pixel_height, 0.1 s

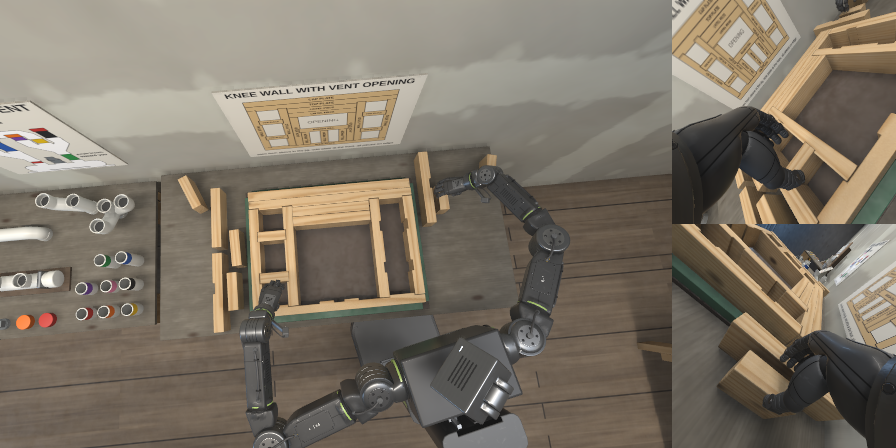R 421 1359 394, -4 100 -1, -100 -4 -7, 49, tips 13 8 104, 17 70 106, 3 70 105, -10 70 103, -23 72 91. L -193 1211 5, 1 100 0, -20 0 -98, 48, tips 13 -9 104, 18 -70 105, 3 -69 105, -10 -70 102, -23 -72 92. Base. Camera 1460, 0 98 20, 100 0 0

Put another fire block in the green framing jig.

R444194098500500500490t500510499i500496499m500498500r500498500l500498500 L278296249500500500501t500500500i500500500m500499500r500499500 B500500500
